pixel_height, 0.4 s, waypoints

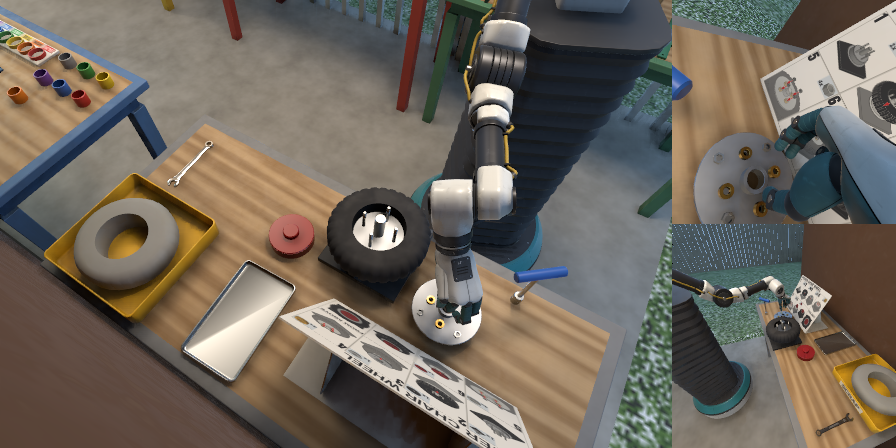R 224 776 291, 0 100 1, 23 1 -97, 40, tips 15 19 125, 24 75 126, 6 74 125, -10 40 66, -21 39 60. Base. Camera 887, -1 86 51, 100 1 0

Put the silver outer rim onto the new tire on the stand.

R453299099499500500501t500499499i500500499m500501500r500500500l500500500 B500500500
